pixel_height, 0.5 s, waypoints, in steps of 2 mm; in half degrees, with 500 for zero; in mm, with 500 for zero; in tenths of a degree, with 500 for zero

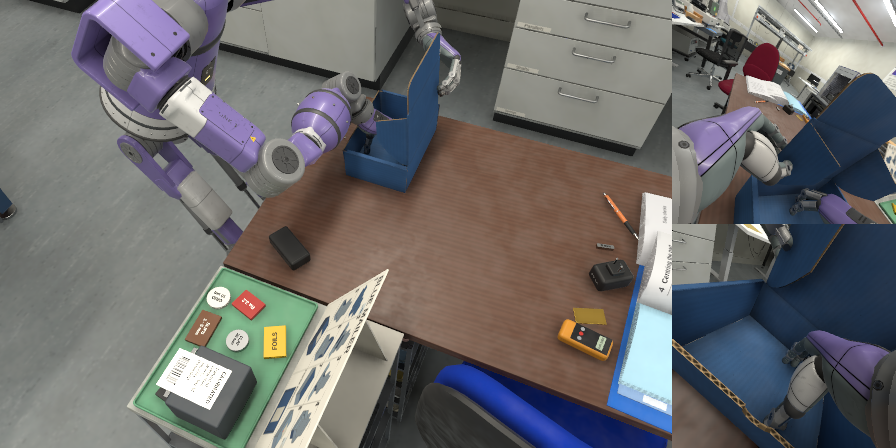R 84 1015 975, 1 100 0, 97 -1 -24, 84, tips 14 -3 125, 21 94 126, 3 97 125, -13 97 122. L 198 878 1057, -37 41 -83, -92 0 40, 9, tips 14 -37 122, 20 -60 124, 4 -62 124, -12 -63 121. Base. Camera 1771, -3 80 60, 100 4 0

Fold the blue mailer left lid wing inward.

R385154374500500499485t501504501i500500500m501497500r500500500 L432076447501500499544t502523502i500474501m500481501r500482501 B500500500
